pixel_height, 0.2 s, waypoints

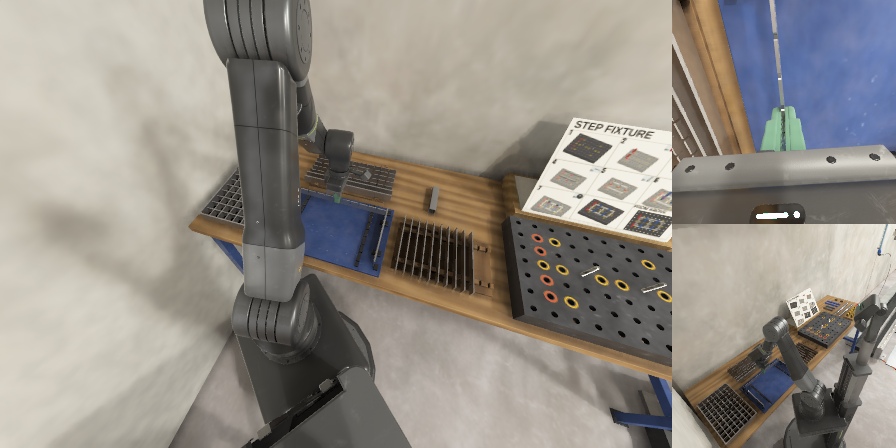R 6 603 545, -3 100 1, -31 0 -95, 2. Base. Head -32 54. Camera 659, 0 81 58, 100 0 0

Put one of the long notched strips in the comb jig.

R337198053500500500498 B500500500
